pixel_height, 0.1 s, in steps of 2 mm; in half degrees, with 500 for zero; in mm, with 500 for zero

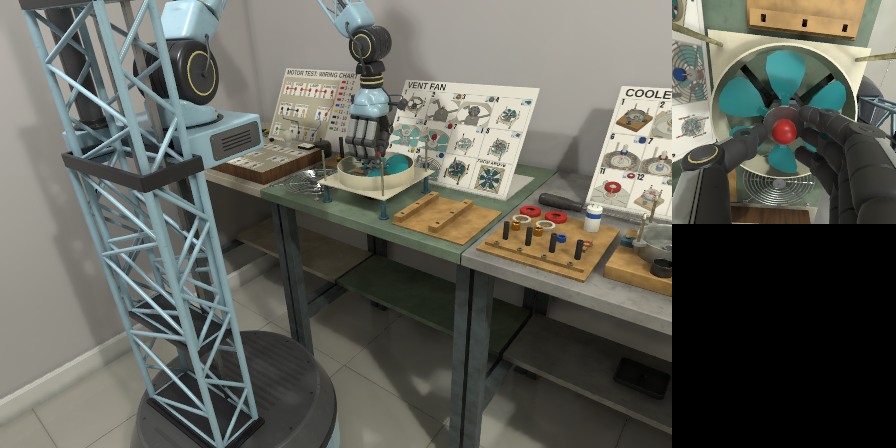R 73 392 1202, -1 100 0, -64 -1 -77, 43, tips 0 -33 176, 30 26 177, 0 33 179, -30 27 177. Camera 1322, -4 45 89, 100 8 0

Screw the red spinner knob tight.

R373151466500451500499t500500500i500504501m500499499r500503501
